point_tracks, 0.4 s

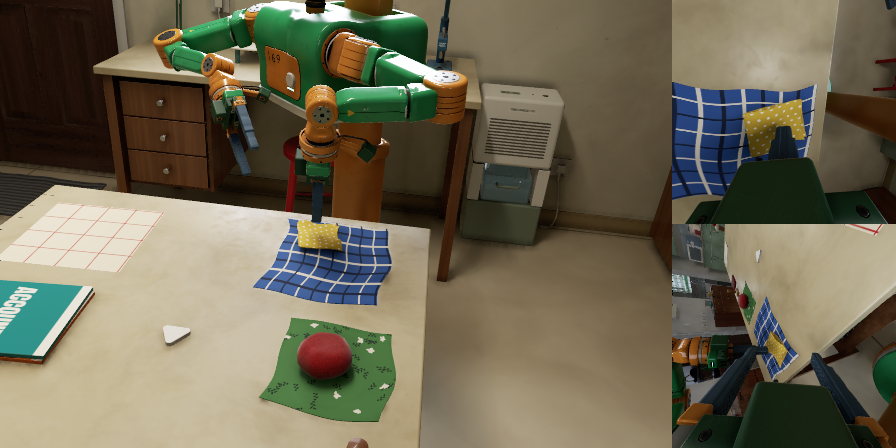R -172 -132 1213, 34 87 -36, -28 46 84, 80. L -35 -18 1130, -5 75 66, 4 -66 75, 0. Camera 583, 5 -88 -48
0: (231.1, 107.9, 1.257)
1: (252.1, 141.9, 1.171)
2: (244.0, 169.9, 1.255)
10: (318.2, 160.4, 1.051)
11: (316.3, 209.8, 1.138)
12: (315.6, 216.9, 1.123)

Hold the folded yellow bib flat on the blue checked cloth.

0: (230.9, 107.8, 1.257)
1: (251.9, 141.8, 1.171)
2: (243.8, 169.8, 1.255)
10: (328.1, 165.5, 1.031)
11: (324.4, 217.3, 1.115)
12: (324.3, 224.3, 1.099)
